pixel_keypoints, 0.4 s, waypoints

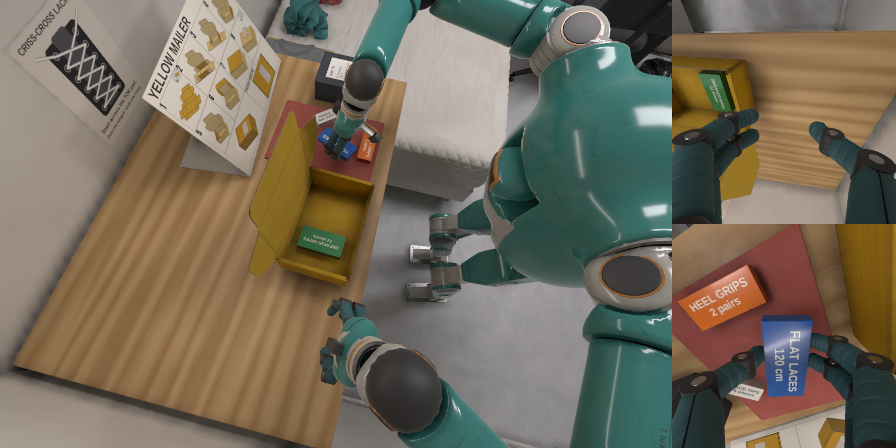R 16 -208 793, -16 26 95, -59 75 -30, 39, tips 0 -26 145, 12 31 146, -12 29 147. L -6 186 518, -30 11 95, -32 92 -21, 50, tips 0 34 145, 12 -33 147, -12 -33 147. Base. Camera 741, 5 -34 -94

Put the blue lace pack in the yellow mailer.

R525357390516390404508411407t500520493i500487498m500478494 L522692501t500500500i500500500m500500500 B500500500
